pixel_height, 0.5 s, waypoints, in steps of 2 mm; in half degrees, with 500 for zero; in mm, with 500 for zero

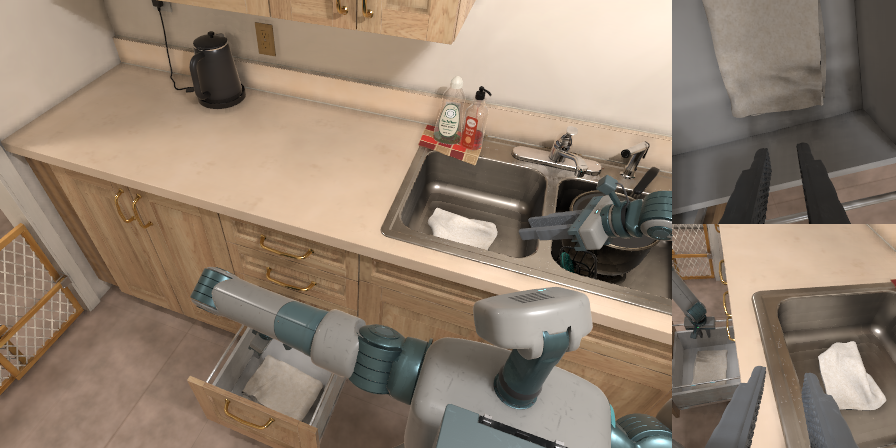R 414 747 716, -57 64 51, 67 0 74, 36. L -288 1452 825, -29 95 13, -47 -2 -88, 26. Camera 1834, -1 71 70, 100 2 0

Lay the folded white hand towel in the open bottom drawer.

done
